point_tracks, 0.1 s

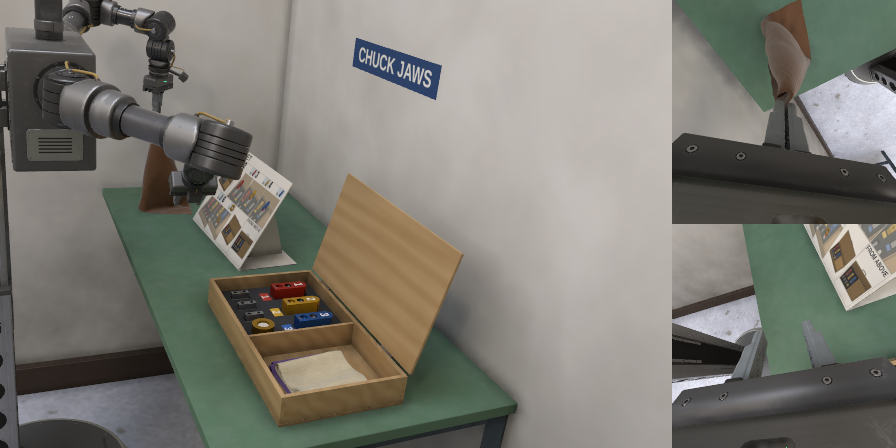R -382 -61 1767, -33 40 85, 93 -3 38, 45. L -604 -381 2314, -17 89 42, -33 35 -88, 2. Base. Camera 880, 12 -93 -35
0: (193.8, 178.0, 1.664)
1: (173.6, 199.4, 1.754)
2: (199.0, 198.9, 1.779)
10: (157.8, 74.7, 2.264)
11: (153.8, 110.4, 2.304)
12: (157.4, 109.1, 2.323)
base: (0.000, 0.000, 0.000)

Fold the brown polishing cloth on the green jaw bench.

0: (193.7, 178.0, 1.664)
1: (173.5, 199.4, 1.754)
2: (198.9, 198.9, 1.778)
10: (154.2, 72.0, 2.229)
11: (152.8, 108.1, 2.277)
12: (156.4, 106.5, 2.294)
